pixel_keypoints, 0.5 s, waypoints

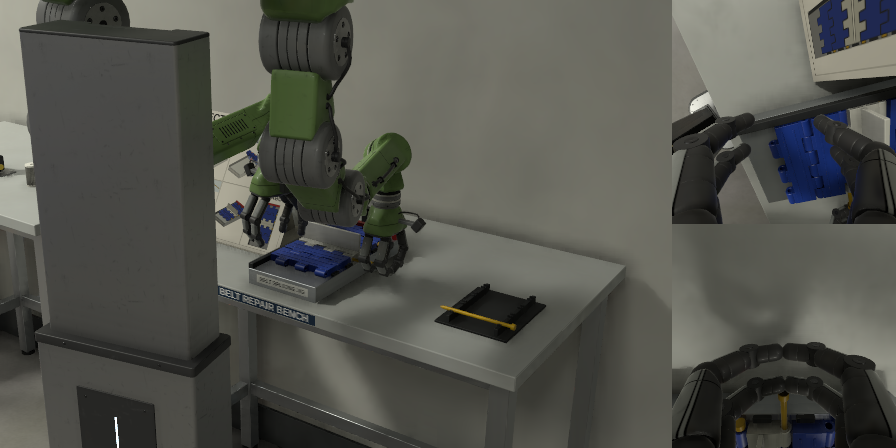R 98 100 1906, -1 94 35, -56 29 -78, 0, tips 18 -7 131, 18 6 132, -18 7 132, -18 -6 132. L -133 20 1946, -1 93 36, 77 -22 60, 60, tips 18 38 146, 18 -38 147, -18 -44 147, -18 60 147. Base. Camera 795, 1 -94 -35

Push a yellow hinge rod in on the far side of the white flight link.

R530482512531559512526564512t500519485i500472476m500472476r500529475 L436432500451506499422518501t500500500i500500501m500500500r500500500 B500500500
